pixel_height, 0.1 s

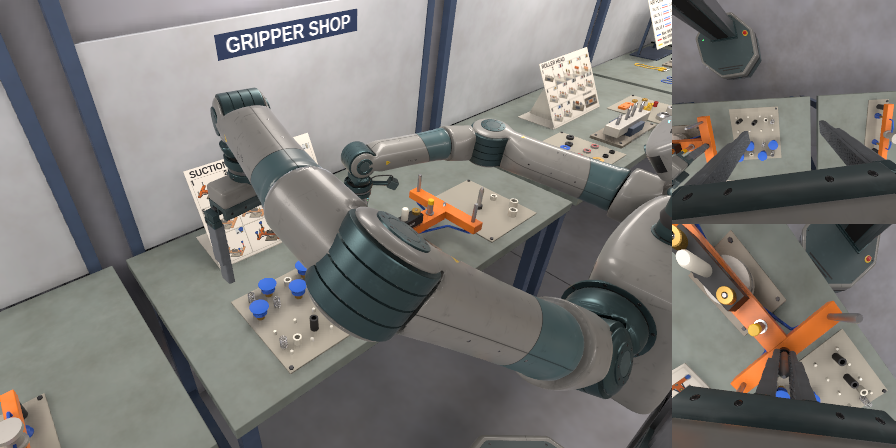R 46 765 944, 0 100 0, -17 0 -99, 16. L -138 510 603, 0 100 0, -73 0 -69, 128. Base. Camera 887, -1 59 81, 100 2 0

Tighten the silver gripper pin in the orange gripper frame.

R356249104500546500484 L260255376500500500500 B500500500
